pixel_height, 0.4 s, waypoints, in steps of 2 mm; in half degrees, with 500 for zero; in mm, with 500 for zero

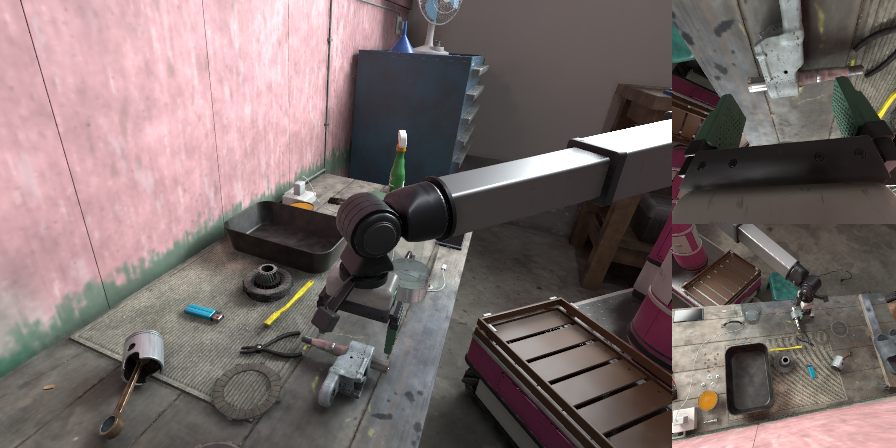R 54 399 431, 0 100 0, -94 0 35, 94. Camera 997, 2 45 89, 100 -5 0

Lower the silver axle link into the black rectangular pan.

R349367268500502500500
